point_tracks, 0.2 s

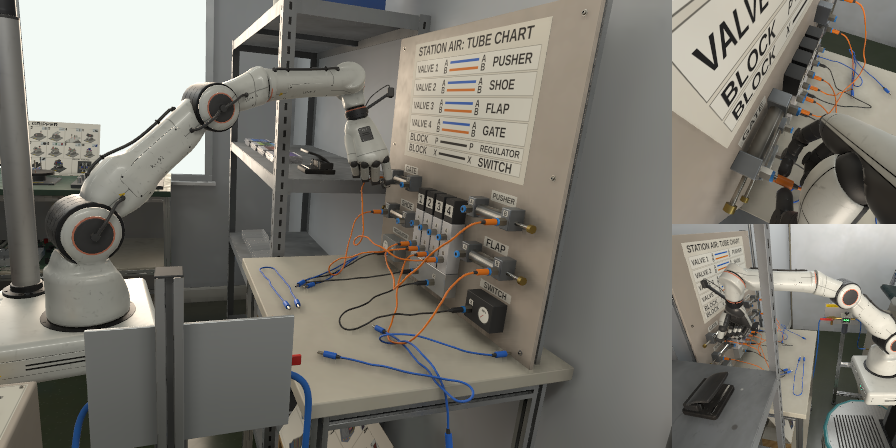R 119 -123 1352, 11 68 72, 26 68 -68, 3, tips 22 50 153, 32 85 157, 9 63 95, -14 59 82, -31 57 75. Base. Camera 1311, 8 -97 -24
0: (373.8, 147.7, 1.265)
1: (374.8, 178.2, 1.360)
2: (377.3, 183.0, 1.344)
3: (0.022, 0.050, 0.153)
4: (0.032, 0.085, 0.157)
5: (0.009, 0.063, 0.095)
6: (-0.014, 0.059, 0.082)
7: (-0.031, 0.057, 0.075)
base: (0.000, 0.000, 0.000)

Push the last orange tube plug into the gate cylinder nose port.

0: (372.1, 147.4, 1.262)
1: (373.2, 178.0, 1.357)
2: (375.7, 182.9, 1.341)
4: (0.031, 0.085, 0.157)
6: (-0.014, 0.059, 0.084)
7: (-0.031, 0.058, 0.076)
